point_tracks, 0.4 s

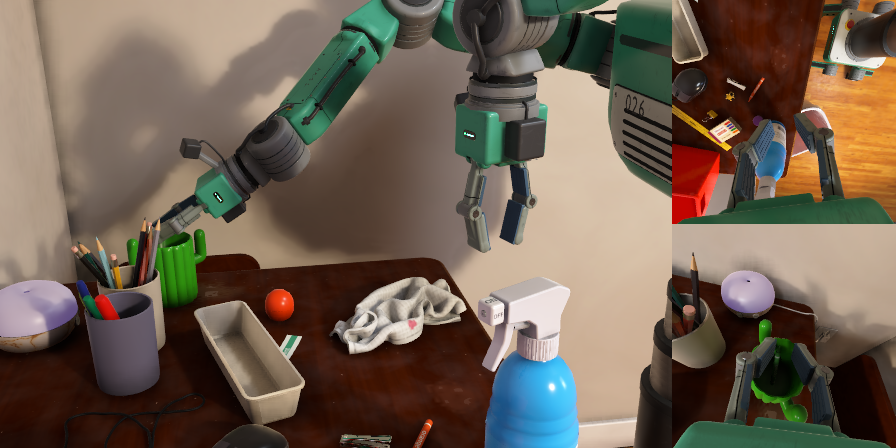R -264 9 1150, -83 55 10, -11 -34 93, 22. L 161 11 773, 3 94 35, 89 -18 41, 28. Base. Camera 515, -3 -94 -35
0: (224.3, 184.6, 1.138)
1: (158.1, 234.1, 1.131)
2: (161.0, 224.2, 1.170)
10: (500.0, 117.2, 0.731)
11: (513.5, 229.6, 0.783)
12: (475.2, 238.5, 0.763)
base: (0.000, 0.000, 0.000)

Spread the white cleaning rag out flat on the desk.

0: (246.9, 141.8, 1.118)
1: (182.2, 194.8, 1.113)
2: (184.4, 186.1, 1.153)
10: (495.2, 112.9, 0.735)
11: (509.6, 225.1, 0.786)
12: (470.6, 233.6, 0.768)
